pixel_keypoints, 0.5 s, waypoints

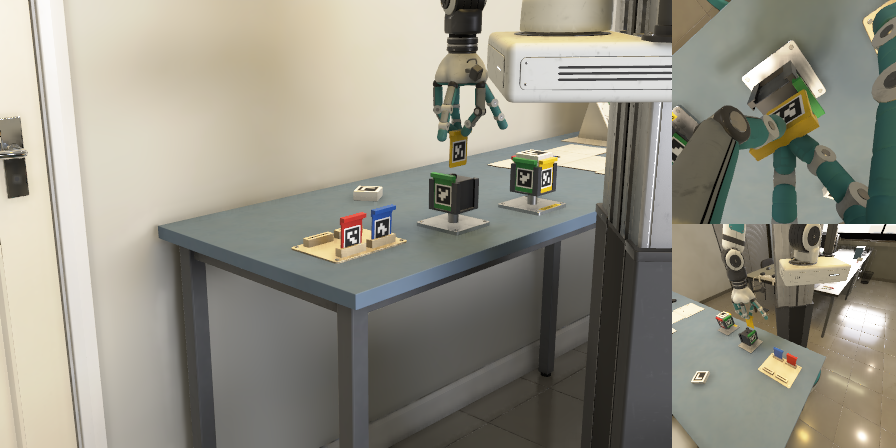R 246 -188 1666, 1 97 25, -69 -18 71, 7, tips 0 -12 145, 92 -30 144, 6 10 146, -6 10 146, -97 -32 142. Base. Camera 1292, -2 -96 -27

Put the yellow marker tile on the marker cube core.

R632275505638367503624365507t500528478i498501500m488476482r513477481l500500500 B500500500
